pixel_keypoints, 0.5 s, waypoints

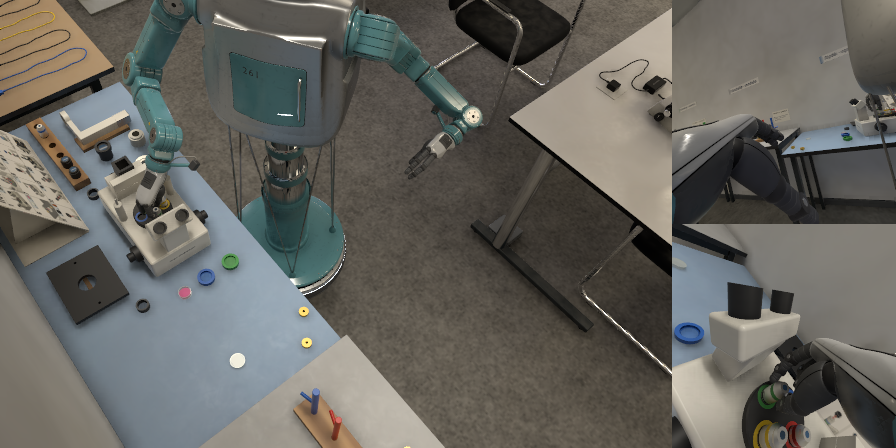R -486 -34 1591, -6 54 84, -55 68 -48, 1, tips 1 34 124, 29 57 124, 6 44 71. L 218 -166 1700, -72 58 38, 18 -37 91, 96, tips 15 12 123, 21 -106 124, 4 -106 125. Base. Camera 1471, 6 -54 -84

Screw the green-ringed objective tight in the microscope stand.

R312441500323478499319483501t509504499i493496499m500500499 L606374500 B500500500
